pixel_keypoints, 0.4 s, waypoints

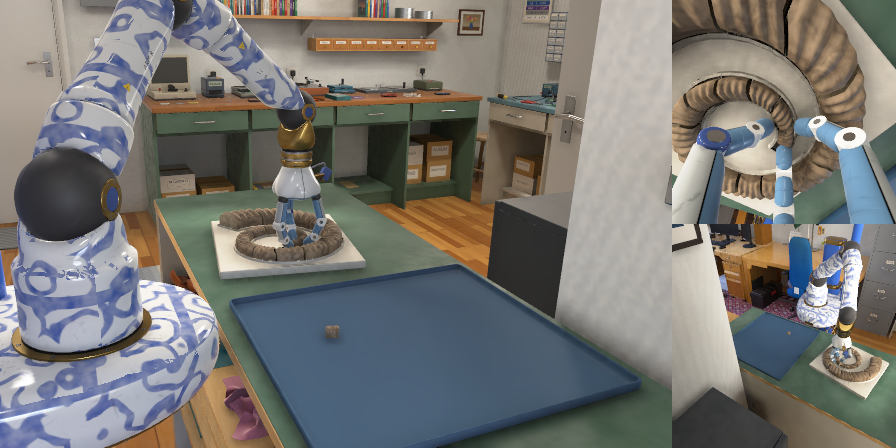R -78 30 1185, -2 95 31, 39 30 -87, 26, tips 0 -21 147, 18 10 147, -18 11 147. Base. Camera 441, 2 -95 -32

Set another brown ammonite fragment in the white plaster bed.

R462432504457516501467524508t500500500i500500500m500500500 B500500500
